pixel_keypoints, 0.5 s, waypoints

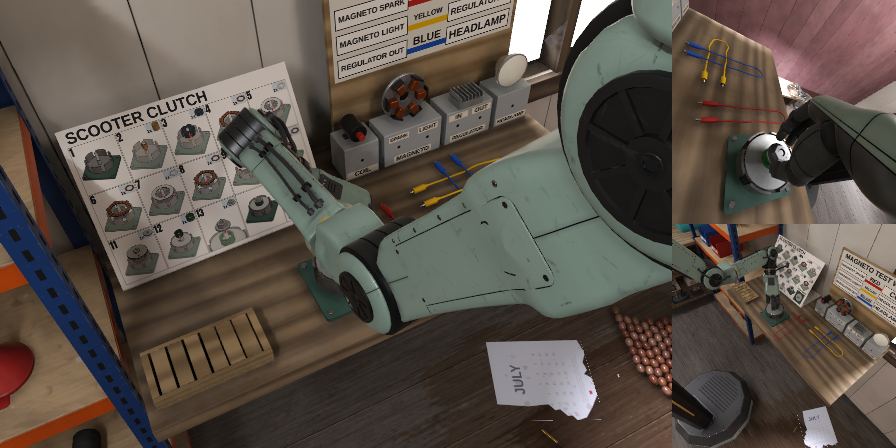R 16 30 1013, 6 69 72, 99 6 -14, 39, tips 20 28 148, 31 83 150, 8 87 150, -13 49 75. Camera 856, -6 -69 -72

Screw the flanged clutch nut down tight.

R505448501493530493523518509t499501500i500500500m500498500r500500504
